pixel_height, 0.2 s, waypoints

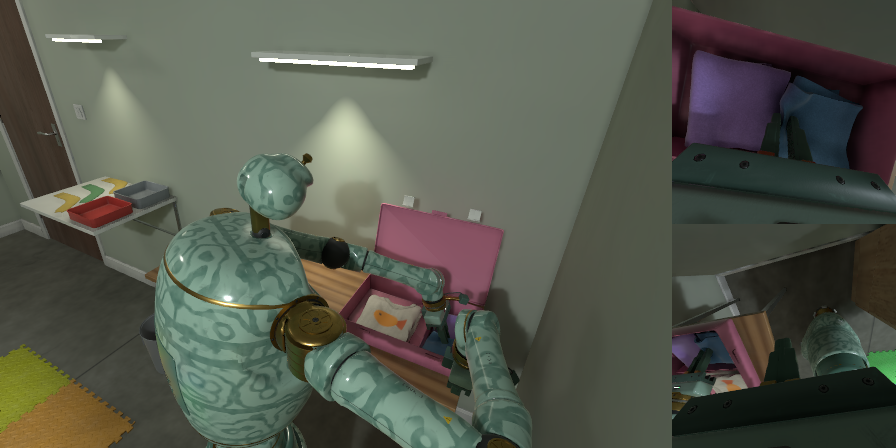R 280 715 563, 1 99 15, -46 14 -88, 0. L 349 843 848, 34 93 -14, -47 4 -88, 11. Base. Camera 877, 0 47 89, 100 -1 0

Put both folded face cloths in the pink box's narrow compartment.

R456387162500500500501 L445333040502499499511 B500499500
